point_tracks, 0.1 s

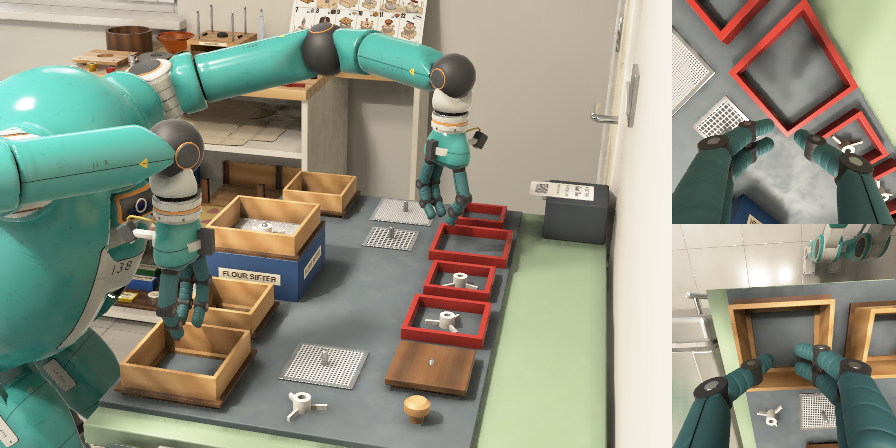R -198 126 1260, -1 93 38, 25 -36 90, 22, tips 0 -20 145, 12 19 147, -12 19 146. L 182 -19 1639, -2 92 38, 55 33 -77, 21, tips 0 20 146, 12 -19 147, -12 -19 146. Base. Camera 688, 1 -93 -38
0: (177.7, 235.0, 1.215)
1: (175.8, 327.7, 1.241)
2: (188.5, 313.1, 1.279)
3: (0.000, -0.020, 0.145)
4: (0.012, 0.019, 0.147)
5: (-0.012, 0.019, 0.146)
10: (447.3, 143.5, 1.594)
11: (450.5, 215.4, 1.624)
12: (434.9, 207.6, 1.655)
13: (0.000, 0.020, 0.146)
14: (0.012, -0.019, 0.147)
15: (-0.012, -0.019, 0.146)
base: (0.000, 0.000, 0.000)

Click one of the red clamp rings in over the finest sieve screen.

0: (177.8, 234.8, 1.215)
1: (175.8, 327.5, 1.241)
2: (188.5, 312.9, 1.279)
4: (0.012, 0.020, 0.147)
10: (470.4, 151.1, 1.613)
11: (473.5, 222.1, 1.642)
12: (458.5, 214.3, 1.675)
15: (-0.012, -0.018, 0.146)
